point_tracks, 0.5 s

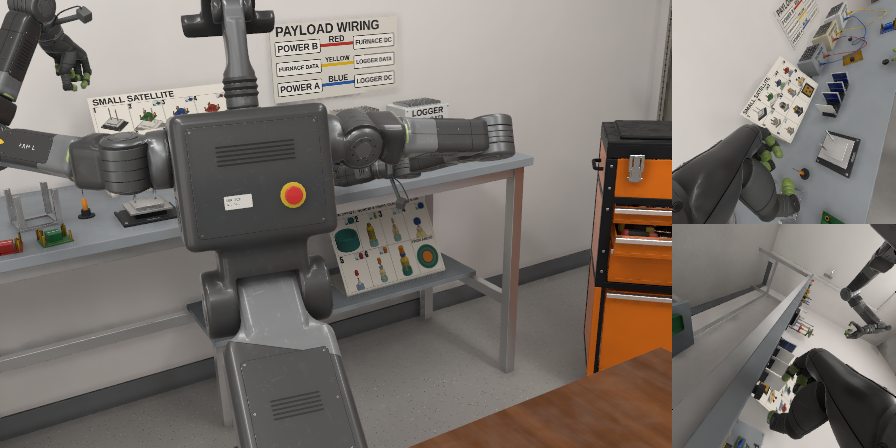R -2 -127 1866, -52 -5 85, -84 21 -50, 30, tips 15 16 124, 15 77 126, 6 44 74, -10 41 66, -22 39 60. L -589 -304 1553, 5 94 33, -11 33 -94, 18, tips 17 -24 107, 17 -70 108, 6 -43 74, -10 -40 66, -22 -39 60. Base. Camera 1341, -4 -94 -33
0: (358.0, 176.5, 1.763)
1: (341.7, 175.4, 1.878)
2: (326.6, 178.7, 1.854)
3: (0.015, 0.016, 0.124)
4: (0.015, 0.077, 0.126)
5: (0.006, 0.044, 0.074)
6: (-0.010, 0.041, 0.066)
7: (-0.022, 0.039, 0.060)
10: (68.7, 36.5, 1.513)
11: (74.0, 91.8, 1.535)
12: (81.8, 89.3, 1.571)
13: (0.017, -0.024, 0.107)
14: (0.017, -0.070, 0.108)
15: (0.006, -0.043, 0.074)
16: (-0.010, -0.040, 0.066)
17: (-0.022, -0.039, 0.060)
base: (0.000, 0.000, 0.000)

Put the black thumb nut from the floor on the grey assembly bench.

0: (366.7, 161.5, 1.713)
1: (349.4, 161.3, 1.828)
2: (333.9, 164.5, 1.803)
4: (0.015, 0.078, 0.126)
7: (-0.021, 0.039, 0.060)
10: (68.6, 36.5, 1.513)
11: (73.8, 91.9, 1.535)
12: (81.6, 89.3, 1.571)
13: (0.017, -0.023, 0.106)
15: (0.007, -0.044, 0.074)
